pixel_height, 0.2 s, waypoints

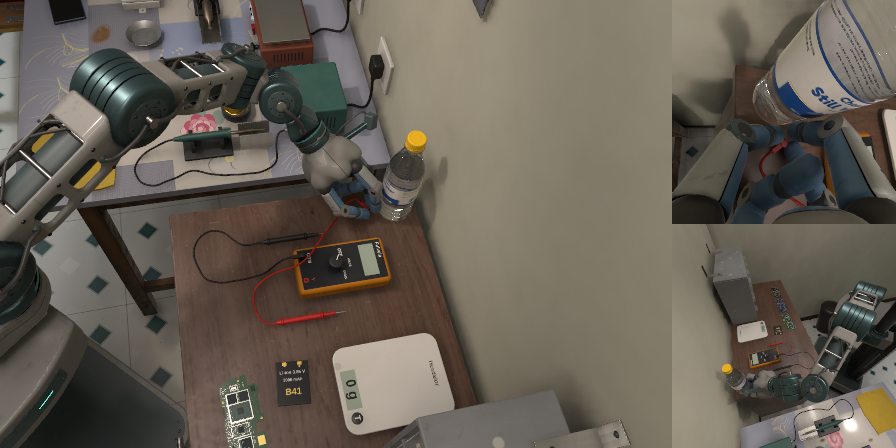R 131 903 527, 62 72 -32, -47 0 -88, 7, tips 0 -12 158, 18 0 158, 0 14 158, 23 0 98. Camera 923, 7 88 47, 100 -8 0

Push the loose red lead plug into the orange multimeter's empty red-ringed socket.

R365204019500500500496t500501500i500500500m500496500r500500500
